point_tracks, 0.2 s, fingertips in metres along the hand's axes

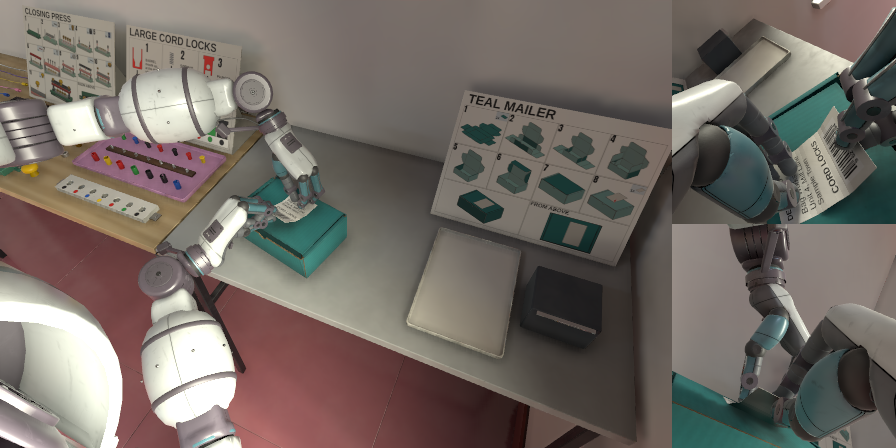R -146 -20 884, 66 -11 74, 37 -82 -45, 0, tips 22 53 152, 25 68 154, 9 56 78. L -87 -62 936, 3 67 74, -79 -44 43, 7, tips 22 -45 153, 30 -72 155, 6 -72 154. Base. Camera 1548, -3 -67 -74
0: (221.6, 219.8, 0.795)
1: (267.6, 217.9, 0.889)
2: (270.2, 210.4, 0.880)
3 thumb: (0.022, 0.053, 0.152)
4 index: (0.025, 0.068, 0.154)
5 middle: (0.009, 0.056, 0.078)
10: (292.4, 156.1, 0.846)
11: (293.7, 194.4, 0.941)
12: (302.2, 199.0, 0.930)
13 thumb: (0.022, -0.045, 0.153)
14 index: (0.030, -0.072, 0.155)
15 middle: (0.006, -0.072, 0.154)
base: (0.000, 0.000, 0.000)

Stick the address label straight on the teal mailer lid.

0: (222.6, 217.5, 0.795)
1: (268.5, 215.9, 0.888)
2: (271.2, 208.3, 0.879)
3 thumb: (0.023, 0.055, 0.151)
4 index: (0.025, 0.066, 0.154)
10: (292.5, 159.1, 0.854)
11: (293.7, 196.8, 0.949)
12: (302.6, 201.8, 0.936)
13 thumb: (0.021, -0.043, 0.154)
14 index: (0.030, -0.071, 0.155)
15 middle: (0.006, -0.073, 0.155)
